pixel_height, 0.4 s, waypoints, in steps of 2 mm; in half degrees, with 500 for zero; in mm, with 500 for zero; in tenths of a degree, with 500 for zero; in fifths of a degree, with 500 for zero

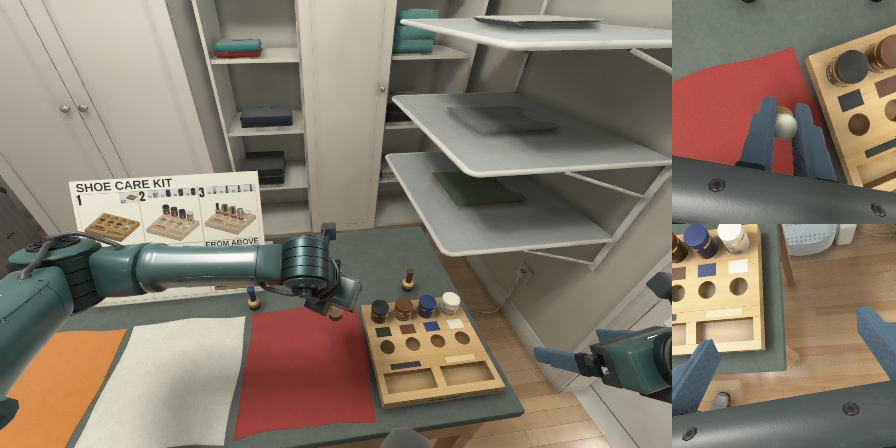R 368 422 237, -15 79 59, 97 0 25, 110. L 1 463 358, 20 89 42, 91 0 -42, 14. Base. Head 12 38. Camera 1437, 0 62 79, 100 0 0

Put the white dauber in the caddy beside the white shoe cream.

R576345507500500500500 L419302487500532499495 B500500500
